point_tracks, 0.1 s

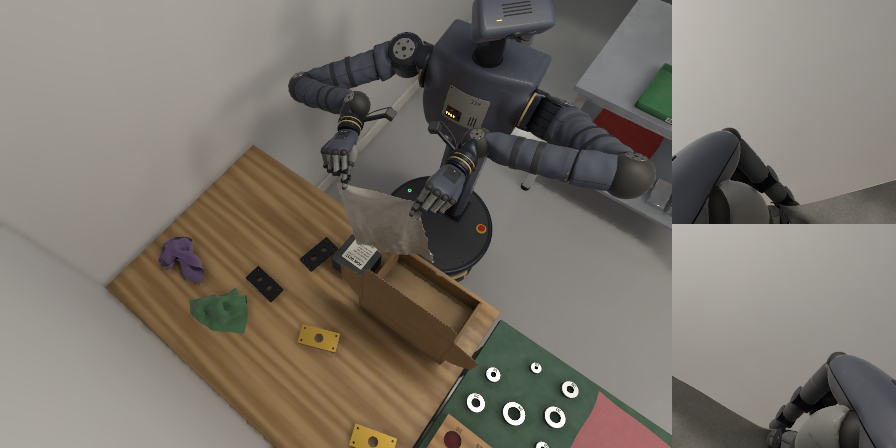R 22 -99 1109, 1 98 19, -45 17 -88, 0, tips 14 42 125, 17 52 126, 6 45 63, -10 43 56, -22 41 51. L 180 -26 1036, -53 74 42, 33 -27 90, 0, tips 5 -45 123, 18 -44 123, 6 -45 62, -10 -43 56, -22 -42 51. Base. Camera 1386, -5 -44 -89
0: (343.7, 133.2, 1.087)
1: (345.5, 182.4, 1.118)
2: (342.0, 183.1, 1.100)
3: (0.014, 0.042, 0.125)
4: (0.017, 0.052, 0.126)
5: (0.006, 0.045, 0.063)
6: (-0.010, 0.043, 0.056)
7: (-0.022, 0.041, 0.051)
10: (445.9, 170.9, 0.986)
11: (413.8, 210.8, 1.045)
12: (412.3, 213.0, 1.027)
13: (0.005, -0.045, 0.123)
14: (0.018, -0.044, 0.123)
15: (0.006, -0.045, 0.062)
16: (-0.010, -0.043, 0.056)
17: (-0.022, -0.042, 0.051)
base: (0.000, 0.000, 0.000)

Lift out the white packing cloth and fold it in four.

0: (338.5, 128.8, 1.077)
1: (339.5, 178.1, 1.114)
2: (336.7, 179.1, 1.096)
3: (0.016, 0.057, 0.118)
4: (0.020, 0.035, 0.119)
7: (-0.021, 0.041, 0.051)
10: (444.5, 169.9, 0.994)
11: (412.0, 208.7, 1.054)
12: (409.9, 210.5, 1.036)
13: (0.016, -0.060, 0.119)
14: (0.020, -0.034, 0.119)
17: (-0.021, -0.041, 0.051)
